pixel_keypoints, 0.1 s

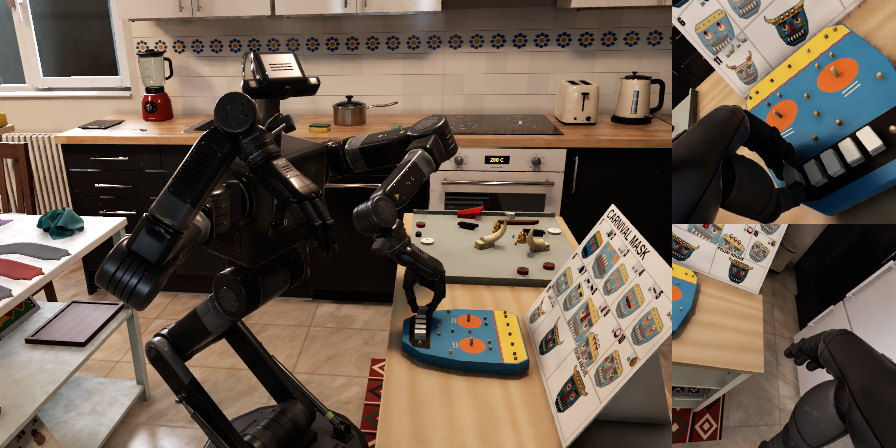R -57 24 989, 3 94 34, 83 17 -54, 96, tips 15 -12 123, 21 106 124, 4 106 125, -13 107 122, -28 104 102. L 186 174 1259, 3 94 34, -99 -2 14, 12, tips 16 -28 125, 24 -57 126, 6 -53 126, -10 -43 55, -22 -42 51. Base. Camera 651, -3 -94 -34

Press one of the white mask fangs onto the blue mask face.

R461415500 L588546501582624500592625502t500488497i499506498m500504498r500500500l500500500 B500500500
